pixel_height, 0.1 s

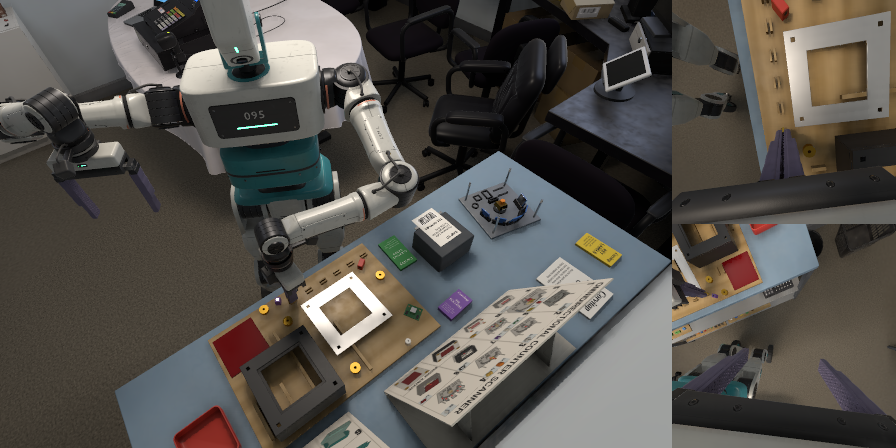R -523 624 574, 0 100 0, -100 0 -8, 128. L -181 890 483, 0 100 0, 58 0 -81, 2. Base. Camera 930, -6 78 62, 100 7 0

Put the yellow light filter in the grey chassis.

R124207306 L290291059500501500498 B500500500
